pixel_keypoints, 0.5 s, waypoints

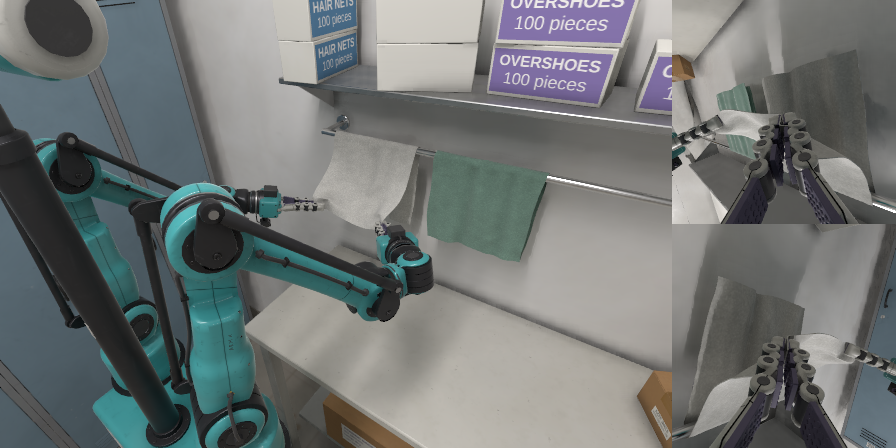R 117 8 953, -13 -33 94, -99 14 -9, 1. L -51 -53 1062, 98 4 20, -15 -55 82, 1. Camera 868, -7 -83 -56

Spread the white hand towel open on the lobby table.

R533487348526480375520482375 L408430370455447385456450390
